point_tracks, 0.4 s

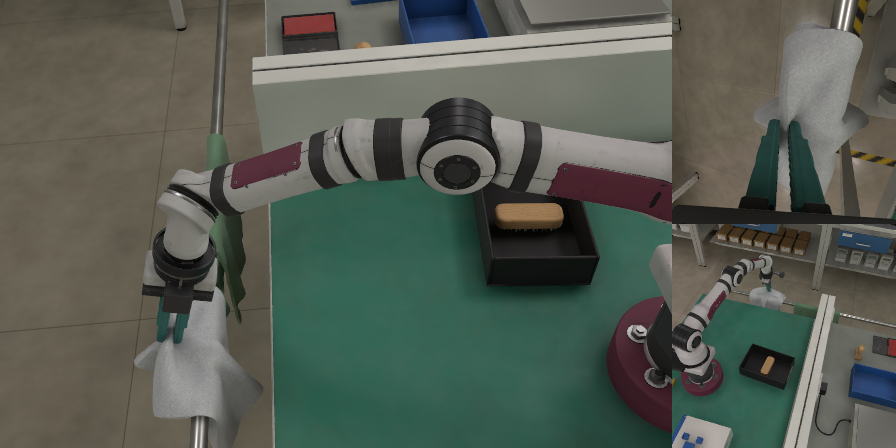R -213 139 911, -26 67 70, 96 12 24, 8. Camera 782, -5 -67 -74
0: (179.3, 273.8, 0.827)
1: (158.0, 330.6, 0.907)
2: (180.5, 332.6, 0.914)

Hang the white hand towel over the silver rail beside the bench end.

0: (180.7, 276.3, 0.831)
1: (160.5, 332.7, 0.911)
2: (179.8, 334.4, 0.917)
